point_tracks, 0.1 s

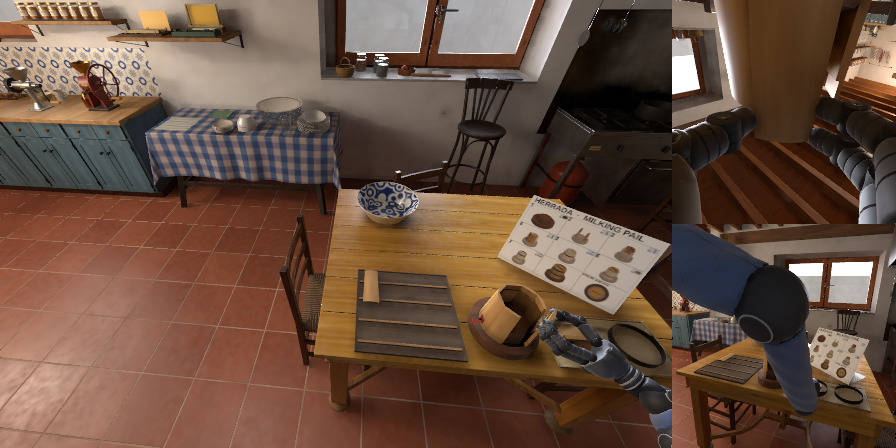R 644 289 823, -63 -58 51, -77 43 -47, 47, tips 0 -36 176, 15 34 178, -15 34 178. Base. Camera 1738, -1 -75 -66
0: (596.4, 353.5, 0.762)
1: (555.9, 313.7, 0.839)
2: (546.9, 327.1, 0.807)
3: (0.000, -0.036, 0.176)
4: (0.015, 0.034, 0.178)
5: (-0.015, 0.034, 0.178)
base: (0.000, 0.000, 0.000)

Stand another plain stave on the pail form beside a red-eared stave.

0: (594.7, 352.2, 0.765)
1: (553.5, 314.1, 0.838)
2: (546.4, 324.5, 0.813)
3: (0.000, -0.022, 0.173)
4: (0.015, 0.025, 0.175)
5: (-0.015, 0.023, 0.176)
